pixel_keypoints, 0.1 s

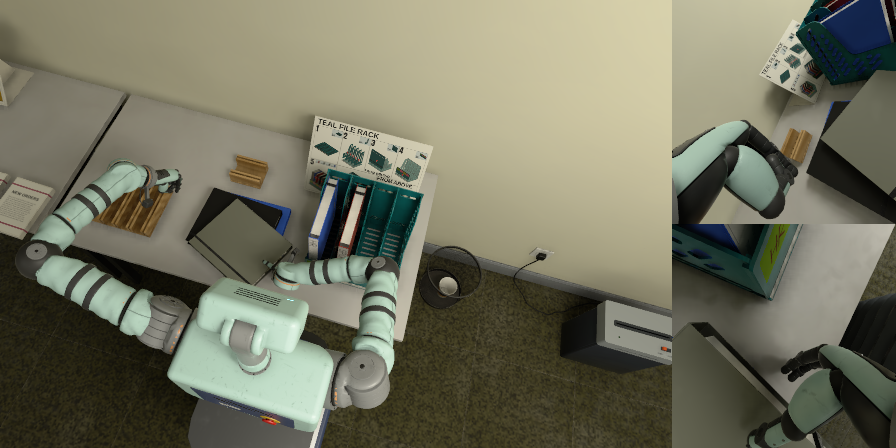R -217 155 1510, -68 -31 67, 33 68 65, 70, tips 13 -2 105, 18 80 105, 4 80 105. L -482 -103 1367, -6 43 90, -72 61 -33, 0, tips 18 -37 67, 15 -40 104, 6 -37 62. Base. Camera 1523, 5 -43 -90

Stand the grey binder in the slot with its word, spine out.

R450581506424549508434572503t500504500i500499500m500499500 L329416500t499500501i500500501m500500500 B500500500
